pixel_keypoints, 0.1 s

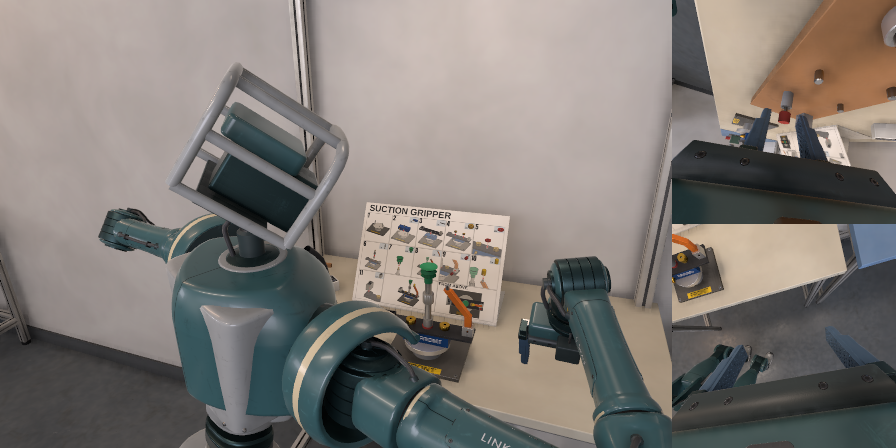R 363 221 808, 23 70 68, 90 12 -42, 110. L -113 245 1389, 74 64 21, 9 -40 91, 36. Base. Camera 1644, -6 -92 -39

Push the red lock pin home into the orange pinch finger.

L424592500458629488457635512
